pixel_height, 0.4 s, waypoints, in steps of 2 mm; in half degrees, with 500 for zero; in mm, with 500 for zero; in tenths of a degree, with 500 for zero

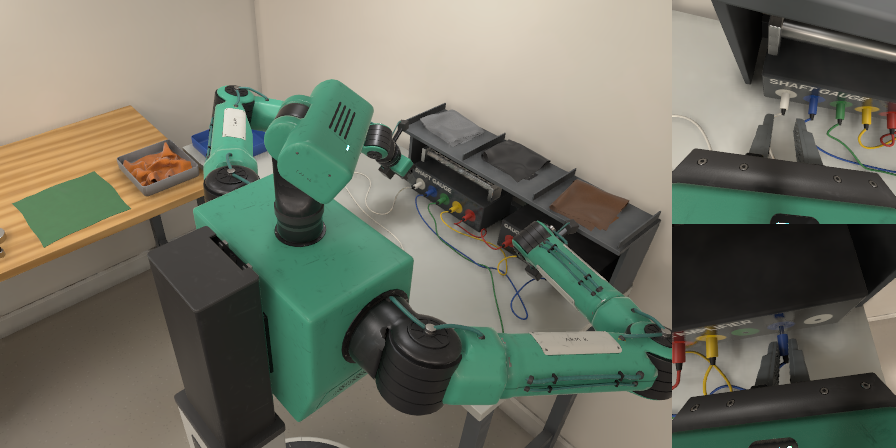R 519 999 1010, 45 82 36, 62 0 -78, 12. L 201 959 1363, 47 80 37, 64 -1 -77, 26. Base. Camera 1891, 0 64 77, 100 0 0

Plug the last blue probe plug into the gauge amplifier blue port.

R551272446500499500488 L406176466500500500500 B500500500
